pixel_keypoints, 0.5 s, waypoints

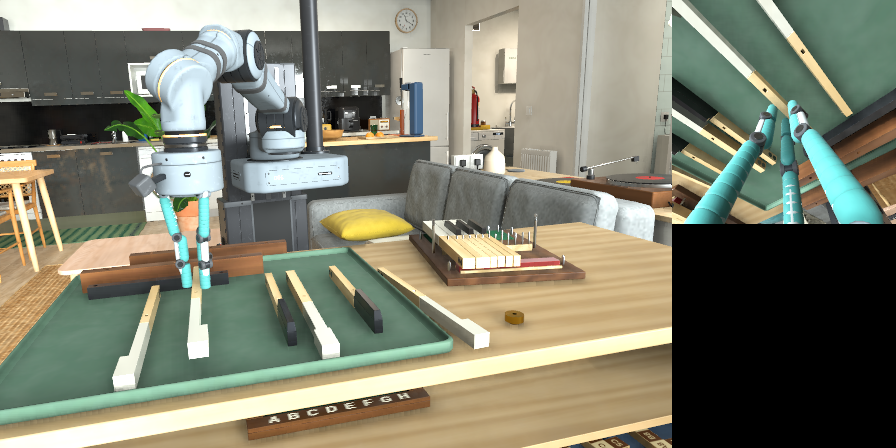R -216 85 784, 4 98 21, -97 9 -24, 20. Base. Camera 303, -4 -98 -21

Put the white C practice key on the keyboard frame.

R419422546431527552416533538 B500500500
